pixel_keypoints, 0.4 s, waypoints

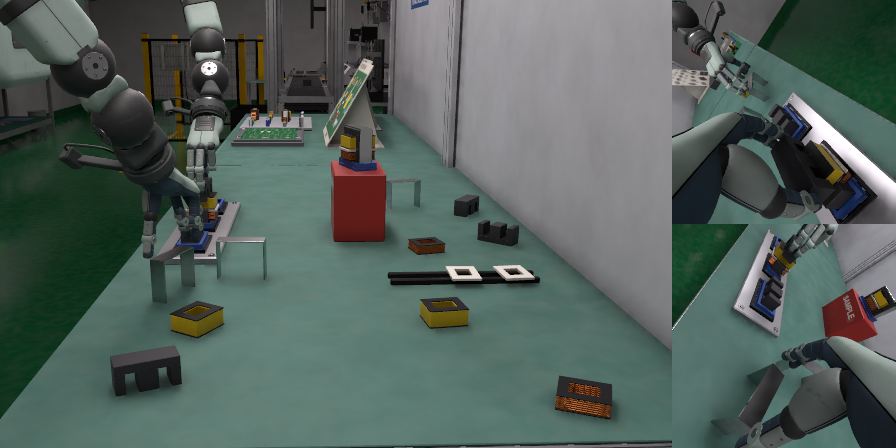R -224 23 933, -1 97 26, 37 -23 90, 81, tips 13 -10 103, 20 88 105, 6 89 105, -8 34 55. L -243 -77 1237, 1 97 26, -2 -26 97, 59, tips 12 -6 105, 20 -78 105, 5 -78 106, -9 -36 47. Base. Camera 342, 1 -97 -26

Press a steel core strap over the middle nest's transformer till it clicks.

R331393500314538502355510498t500500500i500501500m500500500r500500500 L361343502369438496362449508t501476497i499512500m501512499r500500500 B500500500
